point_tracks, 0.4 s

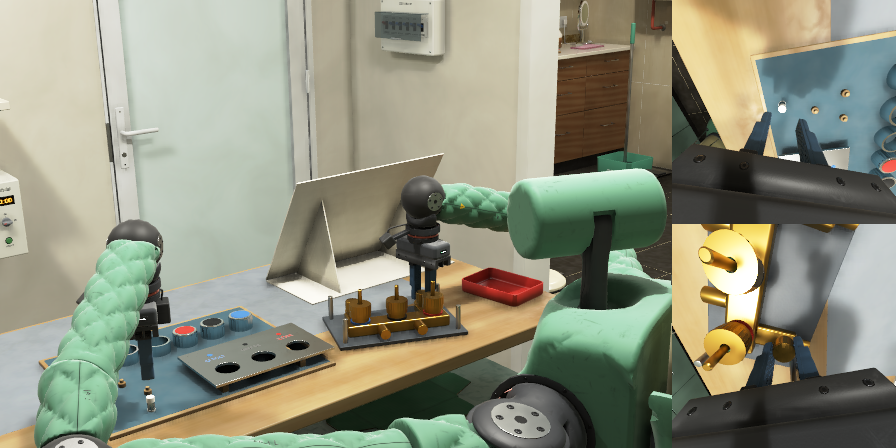R 179 147 1873, 3 96 28, -66 -19 73, 27. L -312 235 1500, 3 96 29, -23 -28 93, 35. Camera 737, -3 -96 -29
0: (421.9, 238.5, 1.839)
1: (430.3, 296.9, 1.856)
2: (413.6, 291.2, 1.890)
10: (139.3, 297.6, 1.465)
11: (145.6, 358.4, 1.525)
12: (146.7, 372.5, 1.474)

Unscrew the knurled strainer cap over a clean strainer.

0: (421.4, 238.3, 1.840)
1: (431.9, 294.2, 1.869)
2: (411.9, 293.5, 1.877)
10: (139.3, 297.5, 1.465)
11: (145.6, 358.4, 1.525)
12: (146.8, 372.5, 1.474)
